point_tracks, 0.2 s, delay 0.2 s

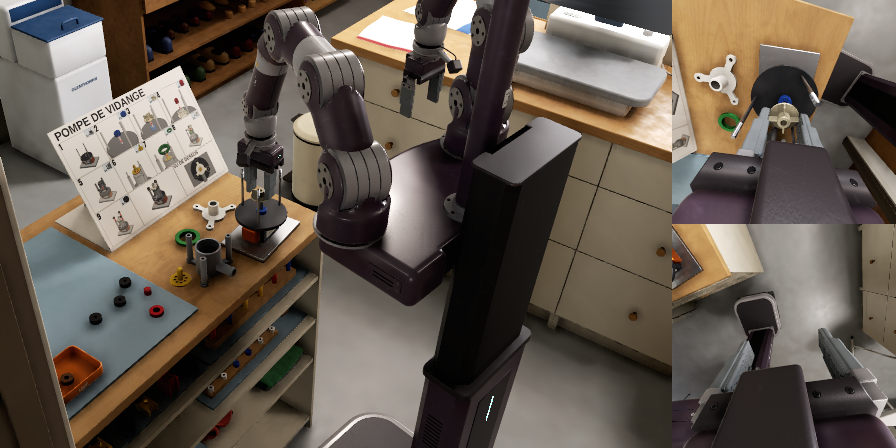R 195 -280 1743, -6 78 62, 67 -43 61, 94. L -174 -81 1732, -6 78 62, 86 36 -37, 41. Base. Camera 1159, 6 -78 -62
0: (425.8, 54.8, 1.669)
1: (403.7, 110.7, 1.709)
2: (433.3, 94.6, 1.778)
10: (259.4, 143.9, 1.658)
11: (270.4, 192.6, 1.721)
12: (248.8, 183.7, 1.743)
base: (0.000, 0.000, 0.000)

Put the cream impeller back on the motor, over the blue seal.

0: (425.8, 54.8, 1.669)
1: (403.7, 110.7, 1.709)
2: (433.4, 94.5, 1.778)
10: (260.3, 146.2, 1.666)
11: (269.5, 193.8, 1.731)
12: (251.3, 186.3, 1.750)
